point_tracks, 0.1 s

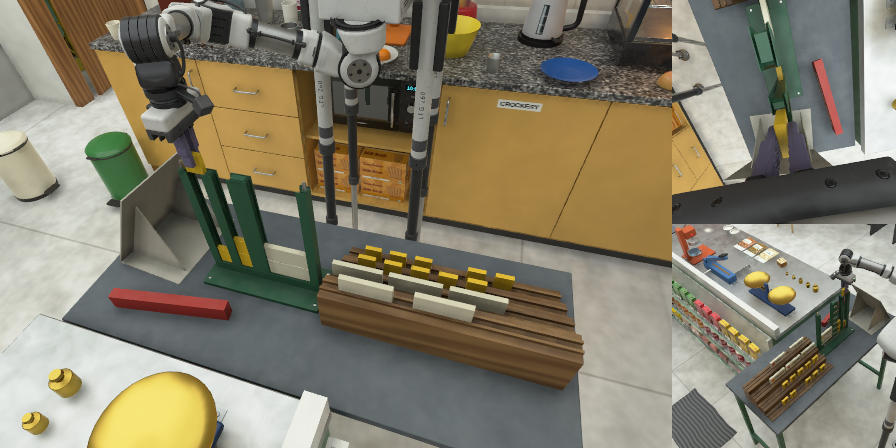R -276 -127 792, 6 70 71, -32 69 -65, 11. Base. Camera 803, -6 -70 -71
0: (169.4, 99.8, 0.706)
1: (195.2, 152.3, 0.802)
2: (186.4, 161.7, 0.782)
base: (0.000, 0.000, 0.000)

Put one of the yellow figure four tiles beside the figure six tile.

0: (170.4, 102.7, 0.710)
1: (194.5, 156.3, 0.802)
2: (188.8, 162.4, 0.789)
